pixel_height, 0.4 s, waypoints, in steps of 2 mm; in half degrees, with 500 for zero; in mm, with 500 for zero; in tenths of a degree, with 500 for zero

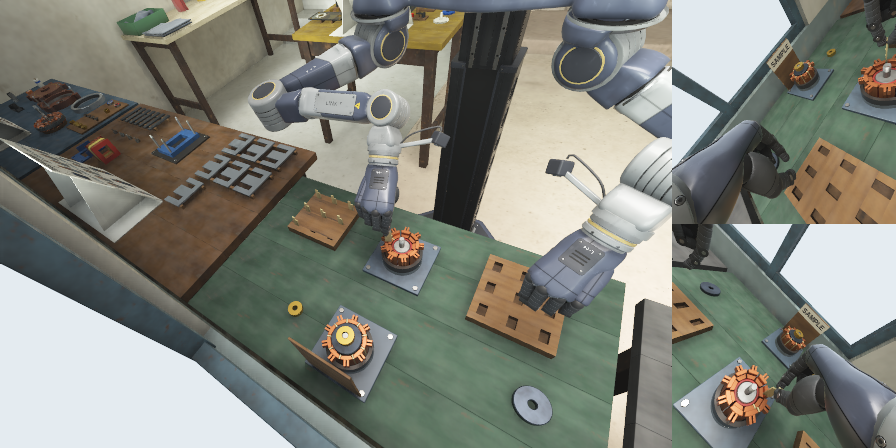R 19 518 395, -3 99 -10, -31 -11 -94, 0, tips 16 40 124, 16 53 126, 7 45 64, -10 43 58, -22 41 52. L 246 510 221, 0 100 0, 84 0 54, 5, tips 15 -33 124, 16 -61 125, 7 -44 74, -10 -40 66, -22 -39 60. Base. Camera 1441, -13 77 63, 99 17 0

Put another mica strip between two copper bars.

R384229458500497499500t501507498i501494498m500500500r500499500l500500500 L533293466500500500499t500500500i500501500m500500500r500500500l500500500 B500500500
